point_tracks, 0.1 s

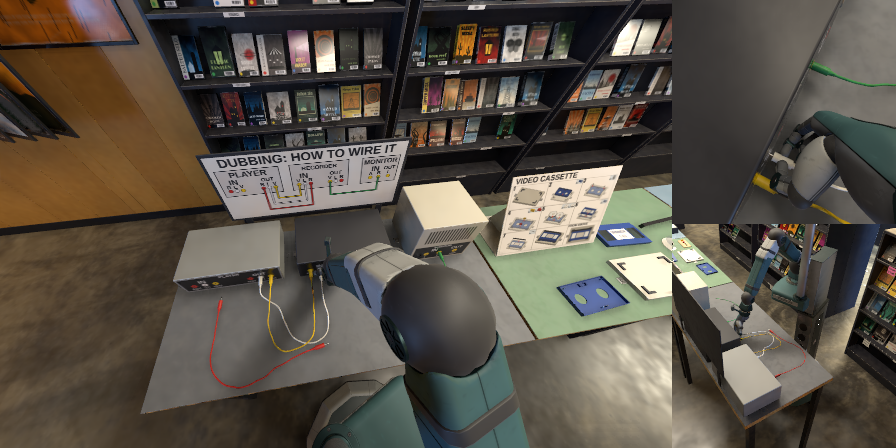R -57 177 778, -70 20 69, 71 35 61, 0, tips 17 35 106, 20 56 108, 6 45 63. Base. Head 57 51. Camera 750, 0 -62 -78
0: (343.4, 272.5, 0.695)
1: (316.2, 273.5, 0.772)
2: (320.7, 274.7, 0.784)
3: (0.017, 0.035, 0.106)
4: (0.020, 0.056, 0.108)
5: (0.006, 0.045, 0.063)
base: (0.000, 0.000, 0.000)
head: (0.998, 0.899)

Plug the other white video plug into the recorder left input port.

0: (343.4, 272.2, 0.696)
1: (316.3, 273.2, 0.773)
2: (320.6, 274.4, 0.785)
3: (0.018, 0.035, 0.106)
4: (0.020, 0.055, 0.108)
